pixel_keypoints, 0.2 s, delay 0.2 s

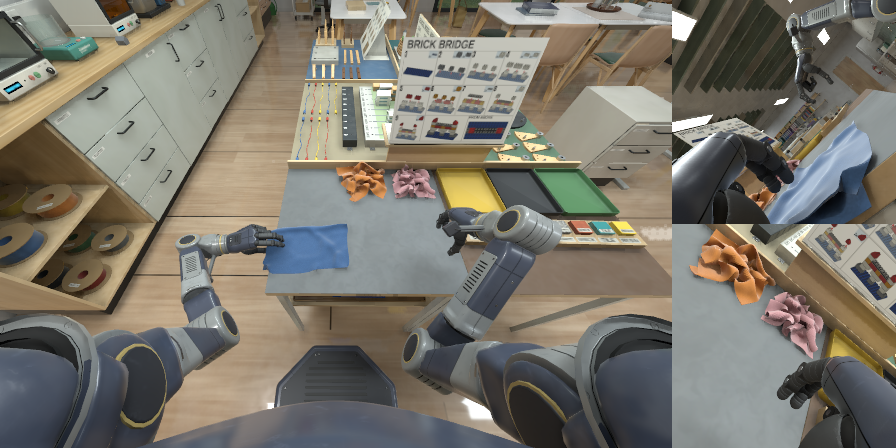R 303 37 612, 0 58 82, 0 -82 58, 70, tips 15 4 124, 24 89 125, 6 89 125, -10 40 66, -21 39 60. L -196 72 720, 72 17 67, -66 44 61, 51, tips 15 -14 125, 24 -79 126, 6 -80 126, -10 -40 66, -22 -39 59. Base. Head 0 54. Camera 644, 0 -58 -81

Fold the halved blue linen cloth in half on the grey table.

R630478500613539504605501496t500500500i500501500m500500500r500500500l500500500 L400521482432536488444521479t500500500i500500500m500500500r500500500l501500500 B500500500
